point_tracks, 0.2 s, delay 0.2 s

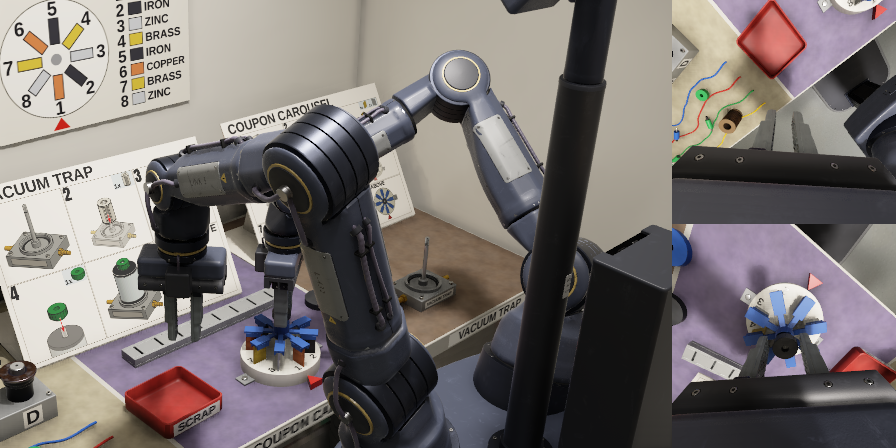R -85 142 1558, -5 89 45, -11 44 -89, 38. L -206 144 1313, -5 89 45, 100 5 1, 20. Base. Camera 930, 5 -89 -45
0: (284.1, 245.2, 1.504)
1: (285.0, 301.4, 1.584)
2: (279.1, 320.3, 1.532)
10: (181.4, 251.6, 1.259)
11: (198.0, 329.8, 1.313)
12: (168.8, 328.5, 1.313)
base: (0.000, 0.000, 0.000)

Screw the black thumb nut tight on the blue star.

0: (284.1, 245.2, 1.504)
1: (283.1, 307.5, 1.567)
2: (281.0, 314.1, 1.549)
10: (181.4, 251.7, 1.259)
11: (197.9, 329.9, 1.313)
12: (168.6, 328.5, 1.313)
